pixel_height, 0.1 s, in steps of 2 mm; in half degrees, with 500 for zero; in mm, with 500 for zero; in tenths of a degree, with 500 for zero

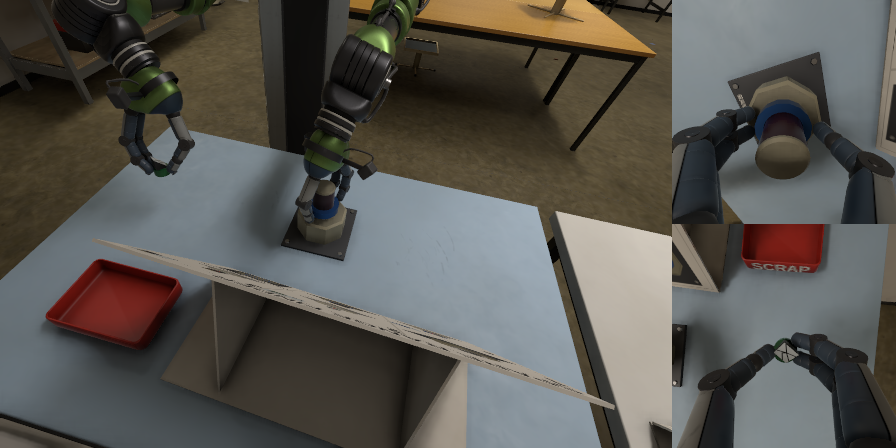R -271 374 444, -2 92 -39, -100 0 6, 17, tips 0 -18 145, 12 16 146, -12 16 146. L 13 424 424, 0 100 0, -58 0 -82, 64, tips 0 41 145, 12 -40 147, -12 -40 146. Base. Camera 1316, 7 75 66, 100 -9 0

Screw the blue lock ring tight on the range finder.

R160163471500500500485t500511497i500490497m500490497 L322202446499493500501t500501500i500500500m500499500 B500500500
